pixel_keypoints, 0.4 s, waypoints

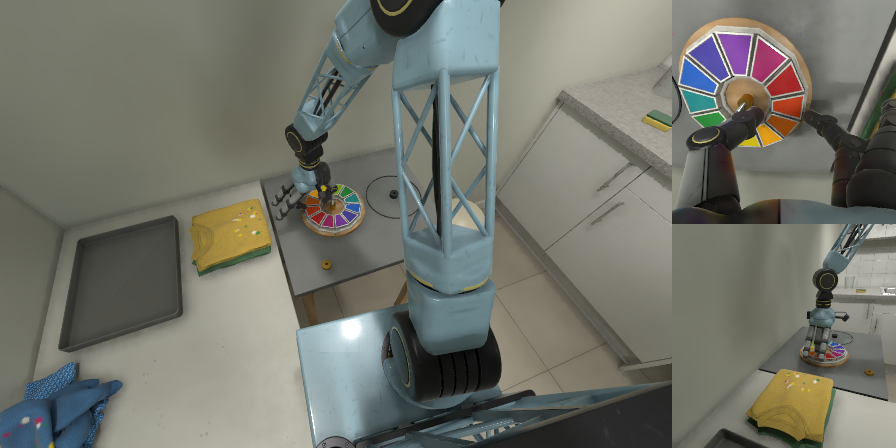R -73 -74 951, 0 55 83, -94 28 -18, 53, tips 0 -39 176, 30 123 158, 0 37 178, -30 124 158. Camera 825, 0 -56 -83

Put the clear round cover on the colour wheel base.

R497413489505448489488455491t500500500i500500499m500500500r500500500
